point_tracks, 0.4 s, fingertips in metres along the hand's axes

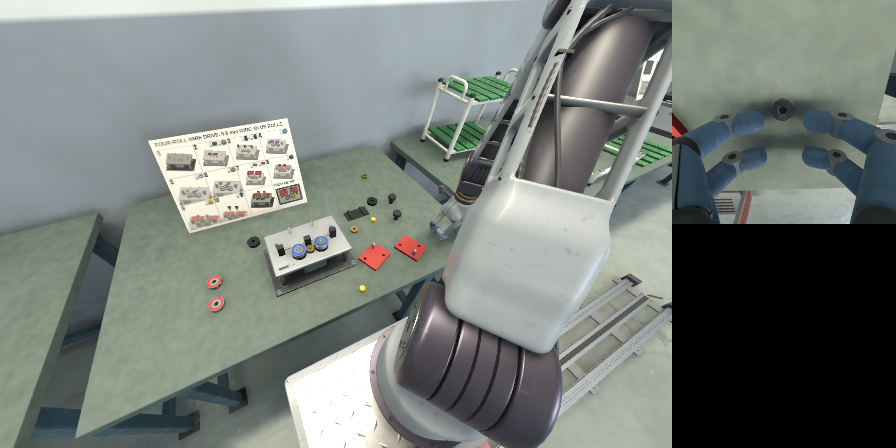R 368 25 753, 0 66 75, 91 -31 27, 31, tips 18 -24 131, 18 24 131, -18 24 131, -18 -24 131. Base. Head -24 48. Camera 593, 0 -67 -74
0: (459.3, 204.7, 0.663)
1: (438.6, 233.1, 0.746)
2: (450.4, 228.1, 0.760)
3 thumb: (0.018, -0.024, 0.131)
4 index: (0.018, 0.024, 0.131)
5 middle: (-0.018, 0.024, 0.131)
6 ring: (-0.018, -0.024, 0.131)
base: (0.000, 0.000, 0.000)
head: (-0.420, 0.836)

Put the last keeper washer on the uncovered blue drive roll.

0: (456.8, 209.1, 0.676)
1: (436.7, 236.4, 0.759)
2: (448.4, 231.5, 0.773)
4 index: (0.018, 0.023, 0.131)
6 ring: (-0.018, -0.025, 0.131)
head: (-0.423, 0.836)
